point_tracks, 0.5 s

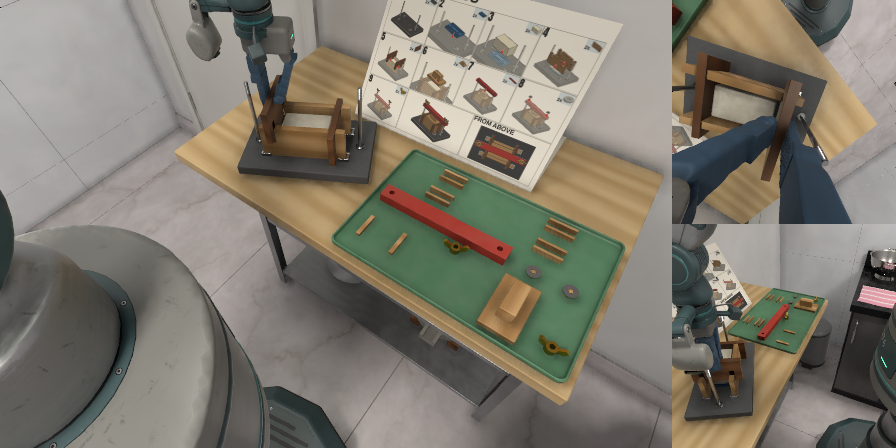R -128 -243 783, 3 60 80, -99 -10 12, 11. Camera 1412, -5 -60 -80
0: (256.6, 36.1, 0.688)
1: (276.1, 97.0, 0.782)
2: (260.6, 96.0, 0.785)

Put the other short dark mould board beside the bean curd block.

0: (258.4, 43.7, 0.699)
1: (274.8, 102.6, 0.794)
2: (264.8, 101.9, 0.796)
